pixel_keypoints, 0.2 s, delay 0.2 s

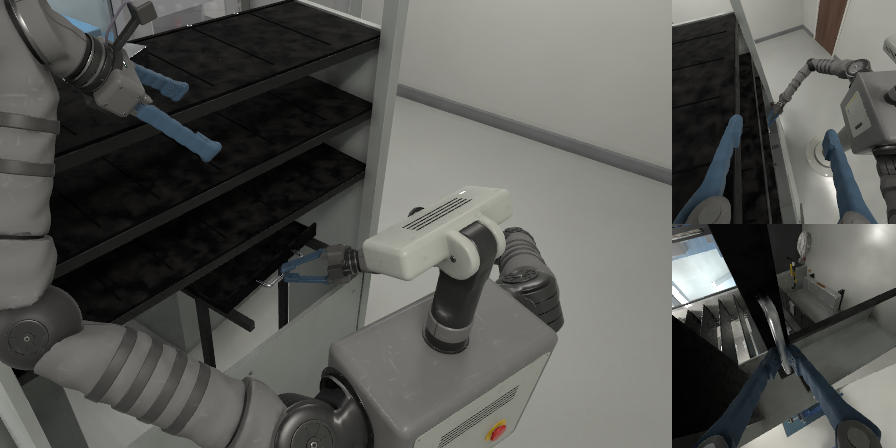R -129 129 1450, -97 17 15, 22 86 45, 11. L -212 -154 807, 52 23 82, 46 73 -50, 124. Camera 1925, 6 -78 -62

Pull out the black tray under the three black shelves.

R529586469483593472485602469 L268265513360340535302274513
